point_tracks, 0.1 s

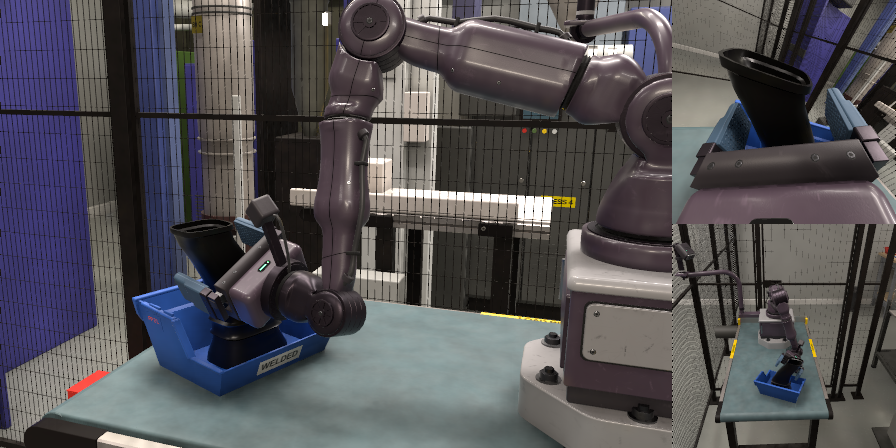R -143 43 770, -79 -28 55, 58 -62 52, 94. Camera 1186, 0 -98 -22
0: (291.7, 291.6, 0.705)
1: (184.4, 290.0, 0.741)
2: (248.2, 229.1, 0.800)

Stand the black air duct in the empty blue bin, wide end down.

0: (295.2, 292.4, 0.702)
1: (187.2, 290.7, 0.738)
2: (251.0, 229.7, 0.797)
